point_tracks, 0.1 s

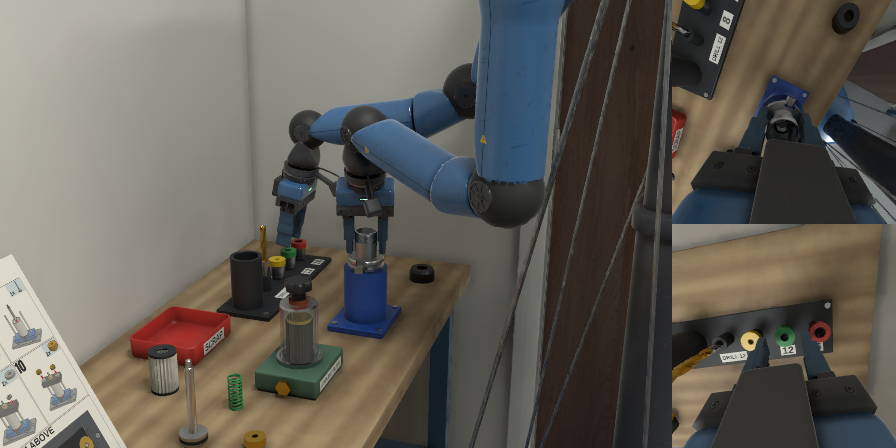R -94 23 1724, -19 91 37, 31 -30 90, 47. L 52 34 1486, 3 83 56, 100 2 -8, 45. Camera 645, -1 -95 -31
0: (298.2, 178.9, 1.680)
1: (281.8, 239.8, 1.694)
2: (293.8, 229.5, 1.755)
10: (364.5, 183.8, 1.419)
11: (384.0, 243.3, 1.484)
12: (346.4, 242.5, 1.489)

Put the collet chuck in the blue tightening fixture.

0: (298.9, 187.2, 1.686)
1: (282.1, 247.7, 1.700)
2: (294.3, 237.2, 1.760)
10: (364.9, 184.0, 1.419)
11: (387.0, 243.6, 1.483)
12: (344.0, 242.7, 1.489)
